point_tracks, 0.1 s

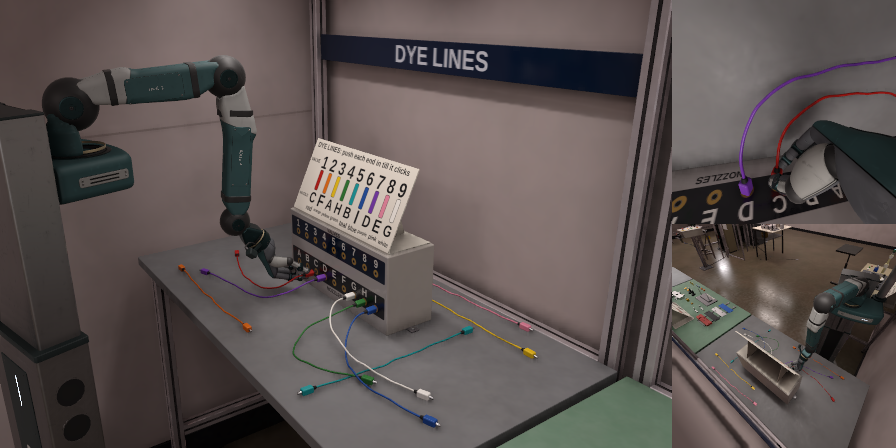R -84 130 1662, 96 25 8, -23 66 71, 1, tips 16 36 123, 17 59 125, 7 45 63. Base. Camera 737, -1 -94 -34
0: (259.6, 260.7, 1.652)
1: (304.2, 269.5, 1.654)
2: (302.7, 274.2, 1.669)
3: (0.016, 0.036, 0.123)
4: (0.017, 0.059, 0.125)
5: (0.007, 0.045, 0.063)
base: (0.000, 0.000, 0.000)

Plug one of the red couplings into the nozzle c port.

0: (261.8, 259.9, 1.655)
1: (306.3, 268.7, 1.657)
2: (304.8, 273.4, 1.672)
3: (0.018, 0.061, 0.112)
4: (0.021, 0.032, 0.112)
